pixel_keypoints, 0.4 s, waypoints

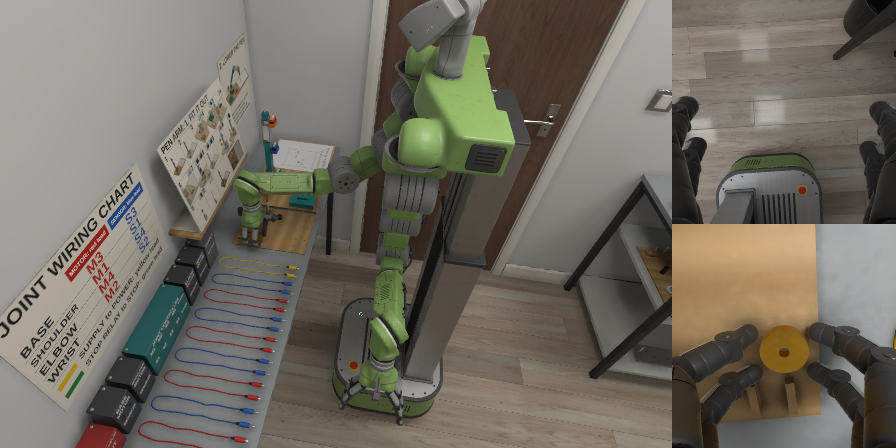R -288 50 1453, -3 71 71, -25 68 -69, 37, tips 18 -27 146, 18 27 146, -18 27 147, -18 -26 146. L 92 472 1033, -12 90 43, -97 -20 15, 126, tips 18 74 147, 18 -74 147, -18 -74 147, -18 74 147. Base. Camera 1082, 4 -71 -71

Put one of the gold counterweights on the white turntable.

R417483500422514495418524505t500510500i500491500m500490500r500509500 L542720500507759501562782500 B500500500
